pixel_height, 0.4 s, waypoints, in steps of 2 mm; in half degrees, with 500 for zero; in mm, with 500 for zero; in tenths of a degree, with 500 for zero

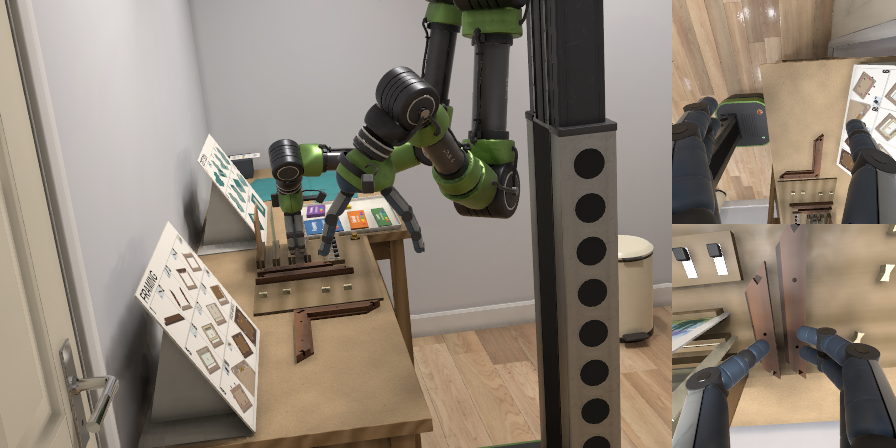R -161 615 1967, 0 100 0, 7 0 -100, 28, tips 0 -23 145, 12 21 146, -12 23 146. L 12 410 1275, -2 100 -2, -100 -2 8, 126, tips 0 75 145, 12 -74 147, -12 -74 147. Base. Camera 1502, -3 28 96, 99 11 0

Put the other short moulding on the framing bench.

R297250432500500500504t500498501i500503500m500501501 L370243546 B500500500
